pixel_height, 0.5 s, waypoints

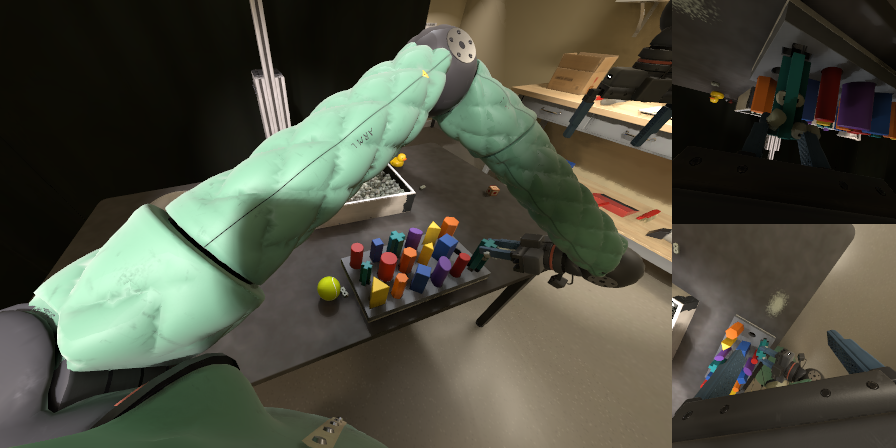R 588 196 496, 0 100 0, 91 0 -41, 110. L 414 464 409, -55 50 67, -78 -1 -63, 36. Base. Head 24 42. Camera 595, -1 68 74, 100 1 0

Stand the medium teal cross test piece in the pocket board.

R602134399500500500500 L486248119500499500477 B500500500
